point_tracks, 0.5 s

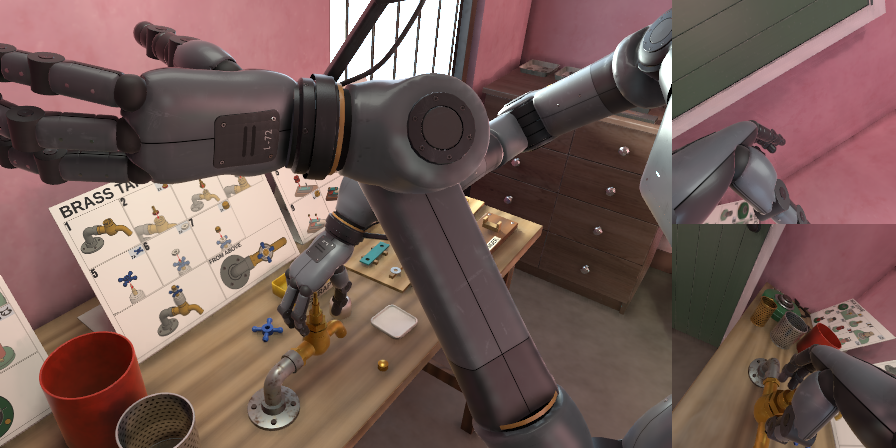R -27 147 857, 0 83 56, -83 31 -47, 49, tips 17 14 123, 27 80 124, 6 80 125, -13 40 66. L -158 -103 329, -86 -41 31, 49 -46 74, 96, tips 17 13 122, 29 -106 123, 6 -107 125, -18 -107 121. Base. Camera 721, 0 -84 -55
0: (316.6, 255.1, 0.790)
1: (335.7, 306.8, 0.873)
2: (299.2, 323.8, 0.841)
3: (0.017, 0.014, 0.123)
4: (0.027, 0.080, 0.124)
5: (0.006, 0.080, 0.125)
6: (-0.013, 0.040, 0.066)
10: (233.8, 125.7, 0.292)
11: (148.4, 36.0, 0.372)
12: (-14.5, 80.6, 0.286)
13: (0.017, 0.013, 0.122)
14: (0.029, -0.106, 0.123)
15: (0.006, -0.107, 0.125)
16: (-0.018, -0.107, 0.121)
base: (0.000, 0.000, 0.000)

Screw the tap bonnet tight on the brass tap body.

0: (315.3, 255.4, 0.797)
1: (317.3, 300.8, 0.892)
2: (315.7, 330.8, 0.834)
5: (0.006, 0.080, 0.124)
10: (233.3, 125.9, 0.292)
11: (148.1, 36.0, 0.372)
12: (-15.0, 80.7, 0.286)
